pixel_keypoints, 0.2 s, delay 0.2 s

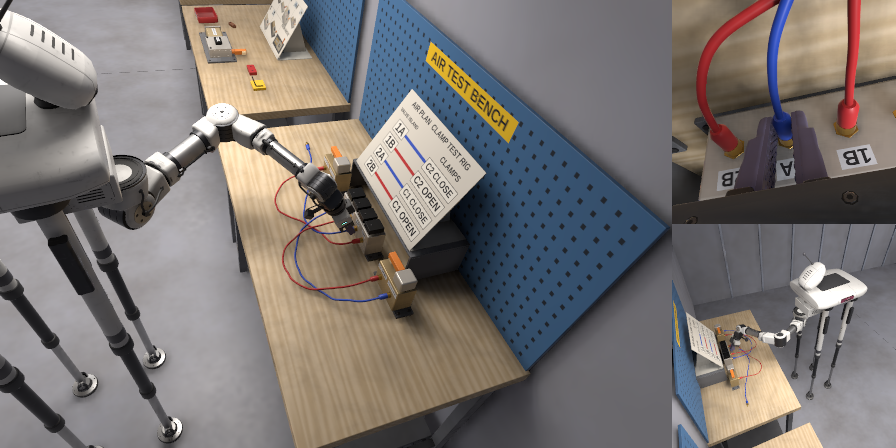R 44 14 1335, 37 52 77, -33 -70 63, 14. Base. Camera 1880, 11 -69 -72

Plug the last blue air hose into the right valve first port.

R499474500516515495509495505
